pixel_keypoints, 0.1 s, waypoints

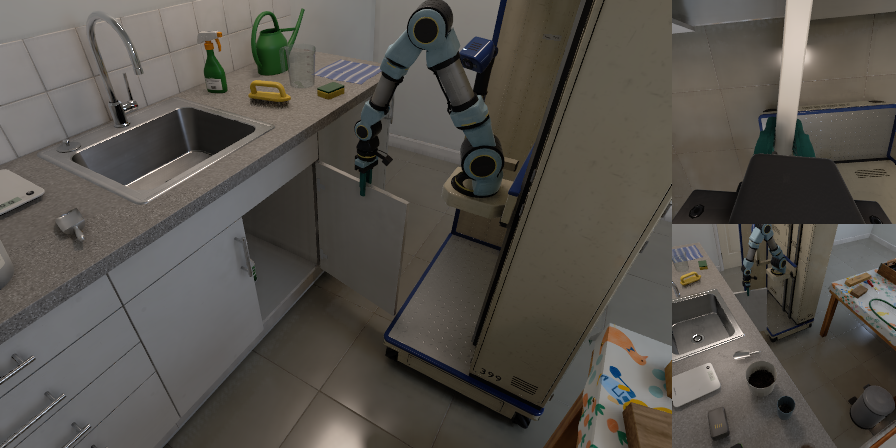R 104 -117 1451, 1 78 62, 68 -46 57, 18. Camera 1502, -1 -78 -62

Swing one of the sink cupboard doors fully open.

R529406501527451504530447497
